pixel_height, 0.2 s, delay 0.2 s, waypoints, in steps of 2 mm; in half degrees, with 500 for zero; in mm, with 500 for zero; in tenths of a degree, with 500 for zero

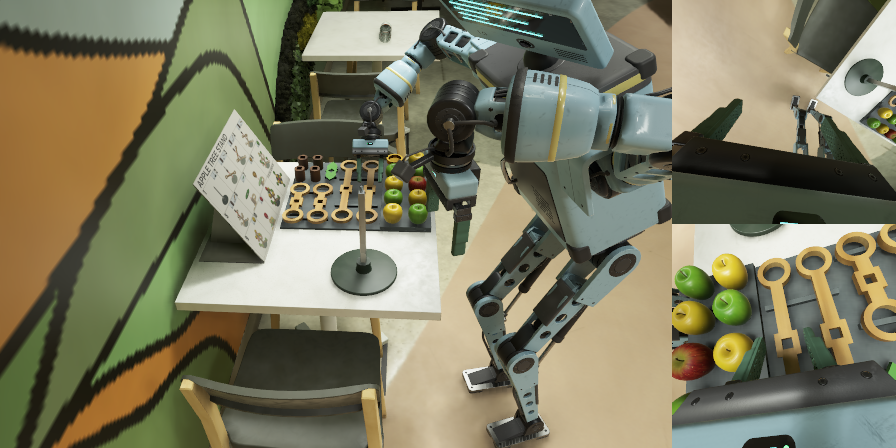R 55 959 1456, -7 74 -66, -99 1 11, 54. L 151 572 718, 0 100 0, -20 0 98, 110. Base. Camera 1749, -3 61 79, 100 5 0

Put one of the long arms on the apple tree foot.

R369186379500500500500 L444224588500500500500 B500500500
